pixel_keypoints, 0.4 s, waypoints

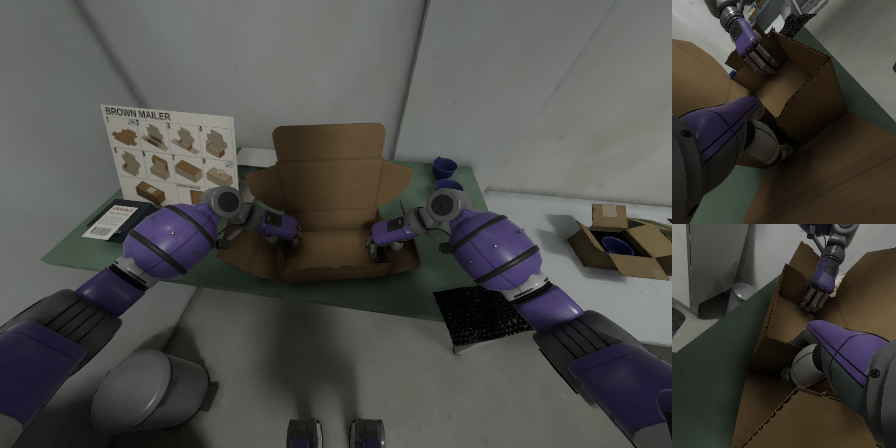R 122 85 604, -1 63 77, -99 -11 8, 0, tips 9 47 120, 22 54 125, 5 61 128, -13 51 121. L -135 61 635, 1 51 86, -100 6 -3, 0, tips 17 -42 123, 22 -53 125, 4 -53 124, -13 -53 120. Base. Head 0 51. Camera 1369, 0 -63 -77

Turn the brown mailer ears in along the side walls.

R552509522548548520541548519t511524487i497482491m500483492r500500500 L438513486447534502454532502t506473486i497524487m500506498r500503499 B500500500
